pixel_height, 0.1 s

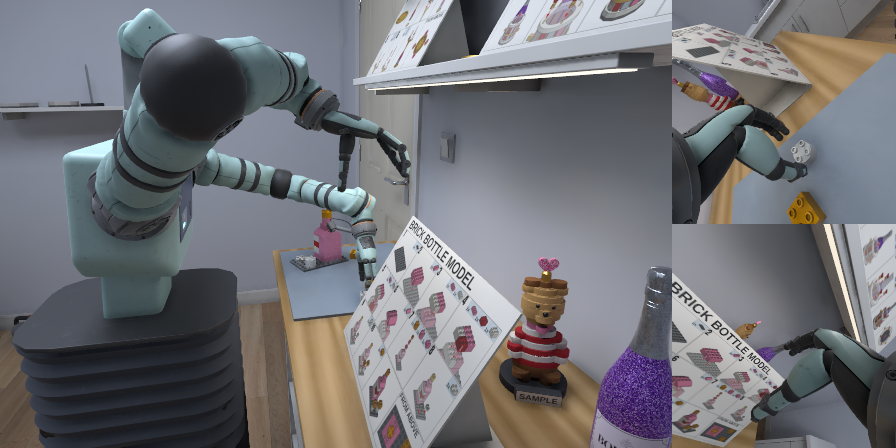R 55 121 642, 21 95 -23, 97 -23 -7, 81, tips 13 -10 103, 18 89 104, 3 89 105. L 69 445 966, 0 100 0, -27 0 96, 46, tips 13 -10 105, 18 -68 106, 4 -69 105. Base. Camera 504, 0 29 96, 100 2 0

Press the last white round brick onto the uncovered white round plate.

R372177383t500500500 L365281058t500499500i500500500m500500500
